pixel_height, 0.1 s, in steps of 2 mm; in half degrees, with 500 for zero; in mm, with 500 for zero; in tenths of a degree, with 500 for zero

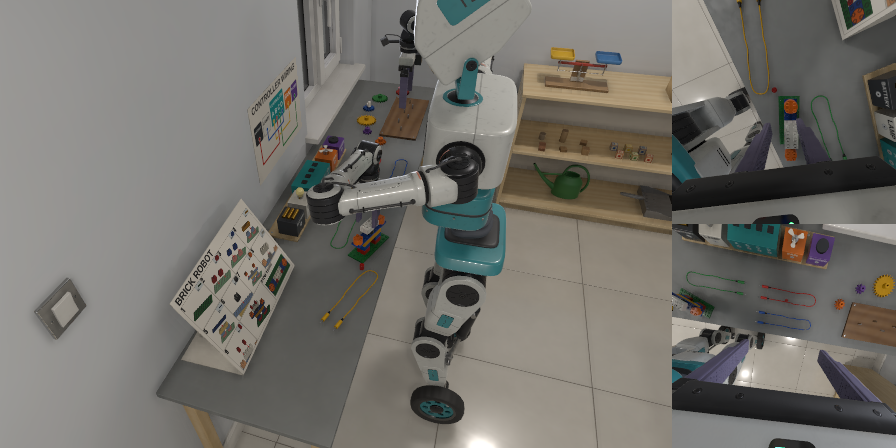R 228 802 1573, 0 100 0, 27 0 96, 128. L 70 1007 1133, 0 100 1, -86 -1 52, 46. Base. Camera 1897, -2 67 74, 100 3 0

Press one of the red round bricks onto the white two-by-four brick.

R405095548500500500500 L363231440499489500493 B500500500
